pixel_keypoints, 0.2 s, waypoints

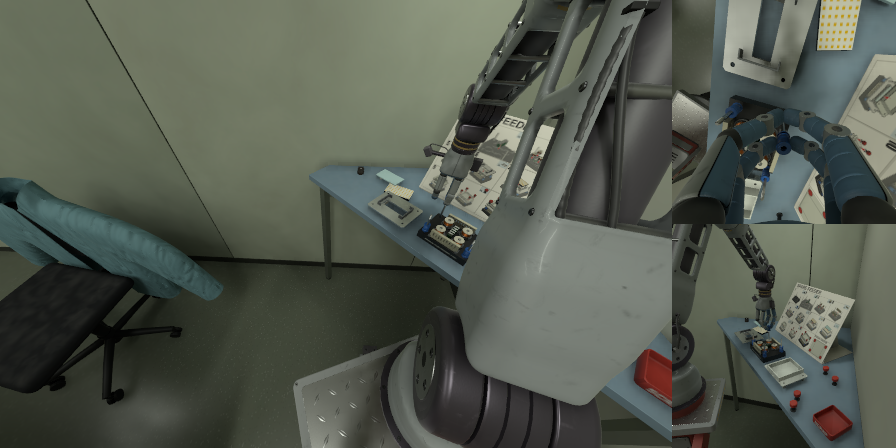R 314 -83 663, -1 69 73, 50 -63 60, 0, tips 18 -5 146, 18 6 145, -18 13 146, -18 -15 146. Base. Camera 527, 0 -69 -73

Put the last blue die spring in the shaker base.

R617412524t500507497i500489495m500488495r500513495 B500500500
